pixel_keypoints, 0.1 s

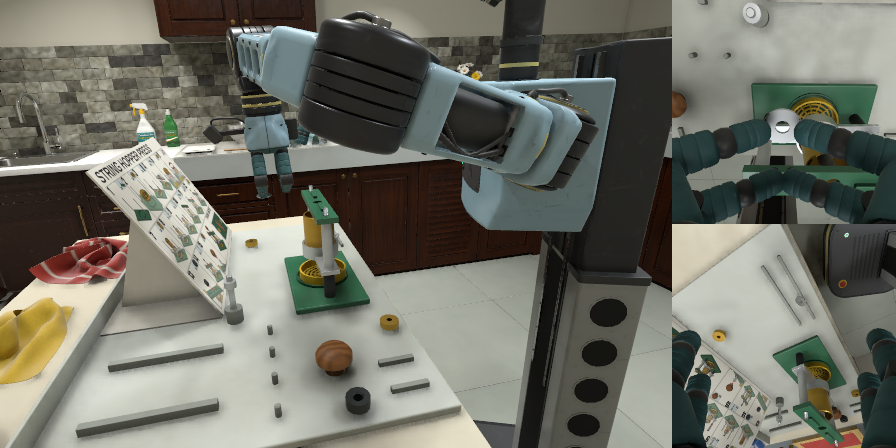R -24 -210 962, -4 99 10, 95 6 -31, 112, tips 18 -66 131, 19 66 131, -19 66 131, -19 -66 131. L -99 -42 637, 9 93 35, -22 -32 92, 13, tips 18 13 109, 19 -15 109, -19 -7 108, -19 6 108. Base. Camera 377, -4 -94 -34

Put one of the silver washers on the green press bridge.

R491298500t500500500i500500500m500500500r500500500 L453341494462451485464455503t500497498i500506496m500503498r500497498 B500500500
